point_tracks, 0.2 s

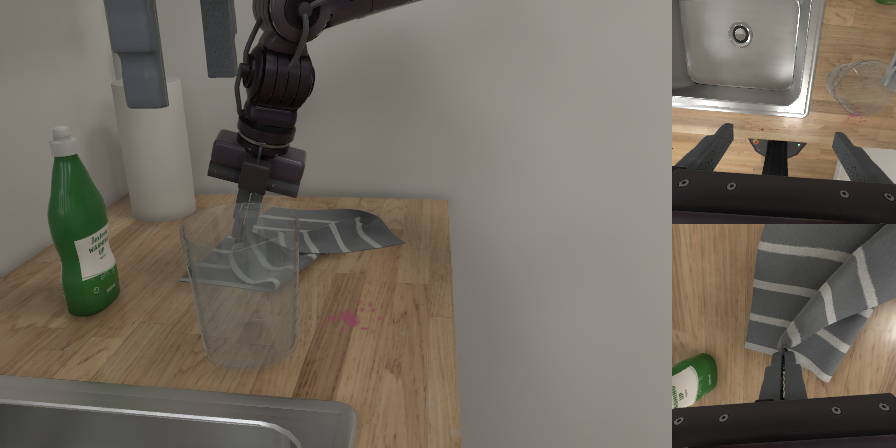R -122 6 772, -27 84 46, 96 24 13, 2. L -91 -95 367, 3 93 37, 16 -37 92, 110. Camera 360, -3 -93 -37
0: (261.3, 144.8, 0.716)
1: (233.6, 225.7, 0.770)
2: (249.9, 229.7, 0.773)
10: (162.1, -155.1, 0.323)
11: (222.9, 58.2, 0.426)
12: (140.3, 85.6, 0.307)

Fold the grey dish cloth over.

0: (257.6, 146.6, 0.719)
1: (230.8, 227.9, 0.772)
2: (245.7, 231.7, 0.774)
10: (160.8, -154.3, 0.322)
11: (222.1, 58.8, 0.426)
12: (139.2, 86.4, 0.307)
